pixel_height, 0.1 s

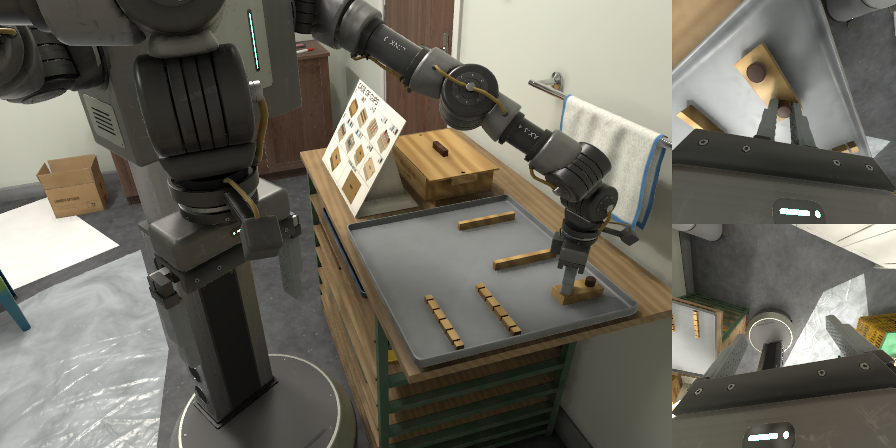R -108 313 347, 0 100 0, -70 0 -72, 110. L 439 677 795, 0 100 0, -51 0 -86, 18. Base. Camera 718, -3 53 85, 100 7 0

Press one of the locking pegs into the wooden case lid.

R243314405 L567280051500500500482 B500500500
